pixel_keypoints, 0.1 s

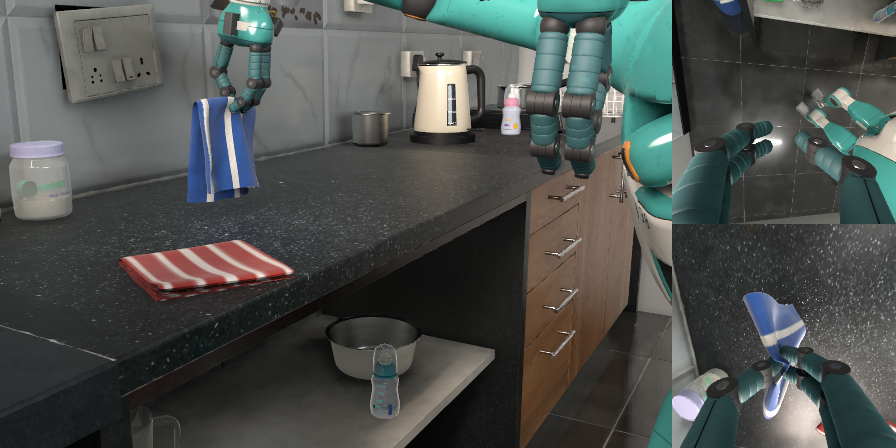R -151 -185 1115, -15 94 31, 86 28 -42, 0, tips 0 -9 145, 12 4 147, -12 3 146. L 172 -56 526, 4 93 35, 52 -32 79, 24, tips 0 21 145, 12 -20 146, -12 -20 146. Camera 1078, -1 -97 -22

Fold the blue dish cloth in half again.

R414202498399319498409324498t500531480i500475485m500476486 Lt500500500i500499500m500500500
